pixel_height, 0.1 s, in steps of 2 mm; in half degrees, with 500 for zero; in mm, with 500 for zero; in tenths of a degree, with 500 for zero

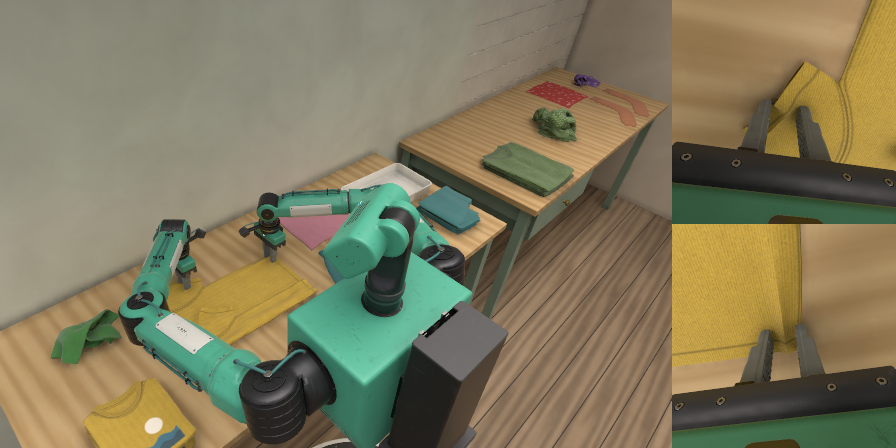R -152 1132 1230, 0 100 -1, -70 0 71, 24. L -408 1132 1089, 0 100 0, 70 0 -71, 27. Base. Camera 1946, 4 62 78, 100 -6 0

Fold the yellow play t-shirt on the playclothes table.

R270256406500500500499 L183282406500500500497 B500500500
